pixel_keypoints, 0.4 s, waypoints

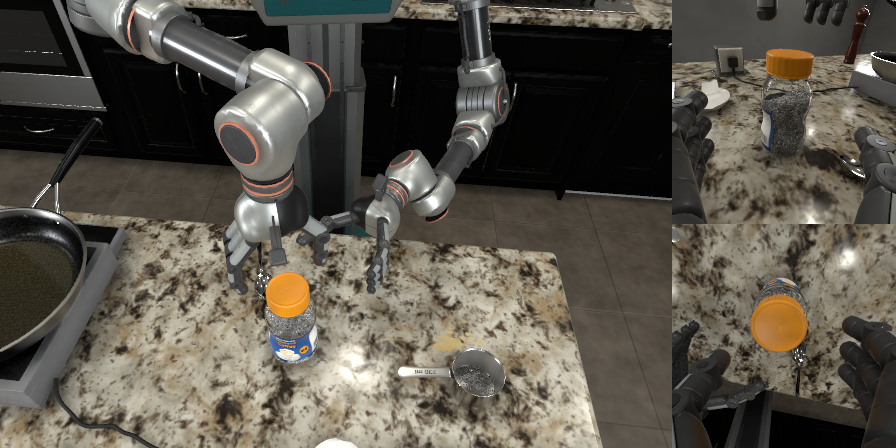R -79 56 680, 0 68 73, -97 19 -17, 95, tips 0 -57 145, 23 56 147, 0 56 147, -23 56 147. L 5 56 813, -59 65 -48, -80 -43 41, 125, tips 0 72 145, 23 -71 147, 0 -71 147, -23 -71 146. Base. Camera 757, 0 -68 -73

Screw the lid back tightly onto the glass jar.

R409406460464496466376521464t500499500i500500500m500501500r500500500 L541481501467518501539581499t500500500i500500500m500500500r500500500 B500500500
